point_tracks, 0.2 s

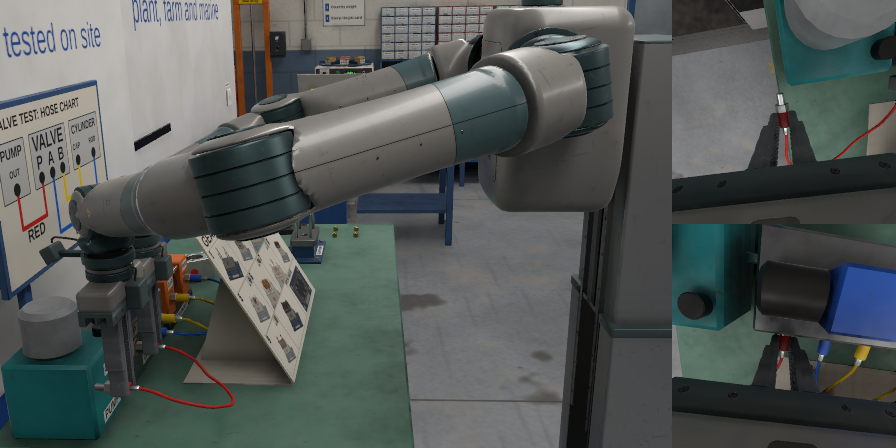R -316 207 1209, 3 96 29, 6 -29 96, 15. L -305 229 1004, 1 96 29, 6 -29 96, 15. Base. Camera 607, -2 -96 -29
0: (143.9, 278.0, 1.175)
1: (148.4, 347.8, 1.193)
2: (154.6, 338.5, 1.226)
10: (113.1, 305.3, 0.970)
11: (126.1, 376.6, 1.021)
12: (117.5, 389.0, 0.988)
base: (0.000, 0.000, 0.000)

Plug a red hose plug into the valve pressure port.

0: (140.8, 278.0, 1.176)
1: (145.6, 345.8, 1.201)
2: (149.2, 340.5, 1.220)
10: (112.4, 305.8, 0.970)
11: (123.7, 379.6, 1.014)
12: (118.8, 386.8, 0.995)
